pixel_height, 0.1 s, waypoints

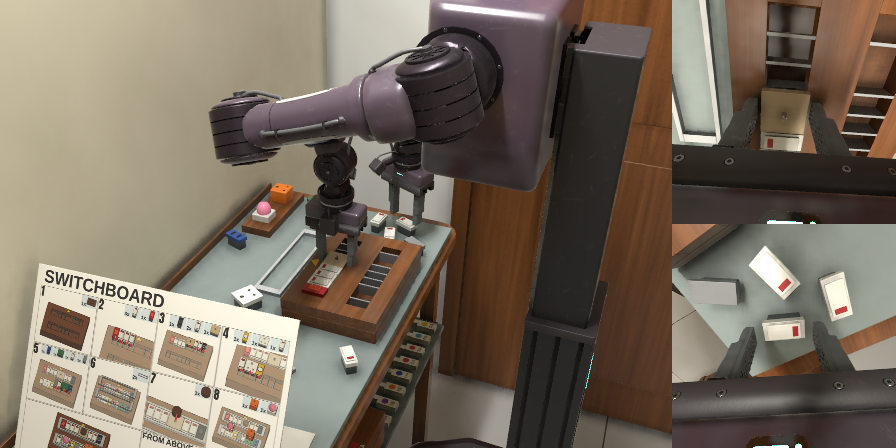R 143 863 1411, 0 100 0, -69 0 73, 56. L -7 853 1233, 0 100 0, 92 0 -39, 51. Base. Camera 935, -1 53 85, 100 1 0

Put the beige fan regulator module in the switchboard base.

R405212072500500500500 L336256082500500501506 B500500500
